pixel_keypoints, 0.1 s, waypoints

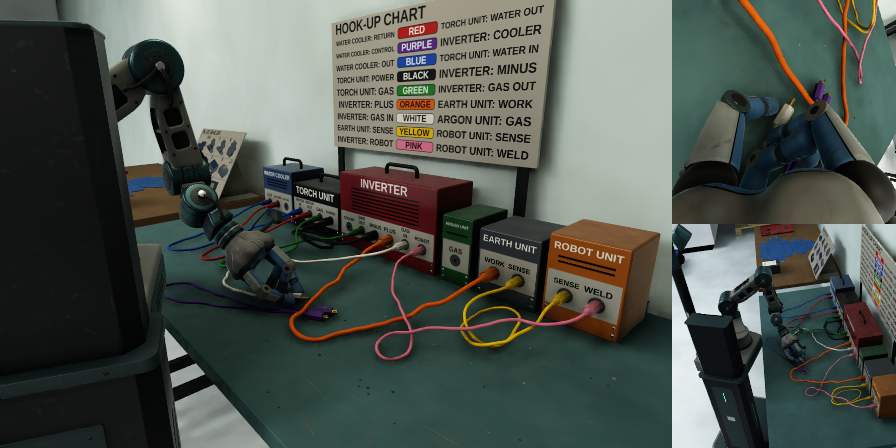R -88 141 862, 73 68 -6, -33 27 -90, 23, tips 0 -22 157, -12 0 129, 0 19 157, 24 0 97. Base. Camera 391, -2 -96 -28

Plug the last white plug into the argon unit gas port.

R412542501459598497451611503t500508500i500500499m500504501r500500502 B500500500
